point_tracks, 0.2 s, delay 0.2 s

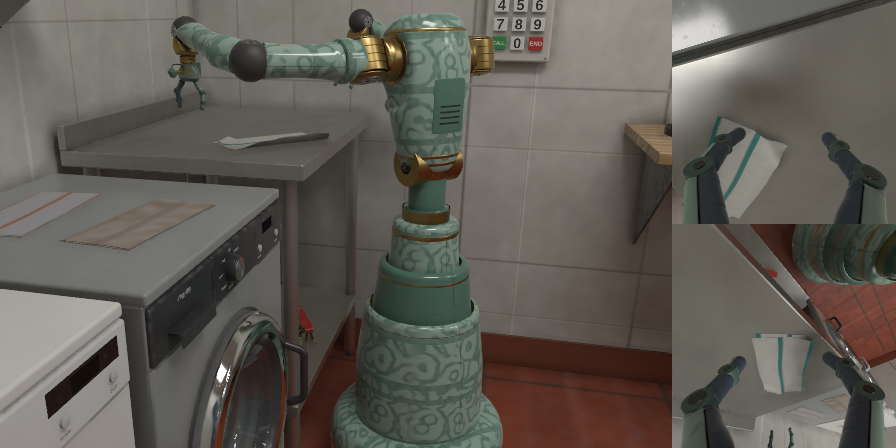R 21 -383 1790, -27 96 11, 59 26 -76, 60, tips 0 -36 96, 0 35 97. L -351 -286 1580, -1 95 31, -86 -16 48, 60, tips 0 36 96, 0 -35 97. Camera 1226, 1 -95 -31
0: (354.6, 39.8, 1.777)
1: (333.9, 81.7, 1.820)
2: (351.5, 84.4, 1.759)
3: (0.000, -0.036, 0.096)
4: (0.000, 0.035, 0.097)
10: (186.4, 53.1, 1.543)
11: (177.3, 103.1, 1.600)
12: (202.2, 105.6, 1.561)
13: (0.000, 0.036, 0.096)
14: (0.000, -0.035, 0.097)

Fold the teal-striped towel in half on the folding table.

0: (356.9, 39.3, 1.779)
1: (336.1, 81.3, 1.822)
2: (353.9, 84.0, 1.761)
4: (0.000, 0.036, 0.096)
10: (183.5, 53.1, 1.537)
11: (174.1, 103.2, 1.593)
12: (199.4, 105.8, 1.556)
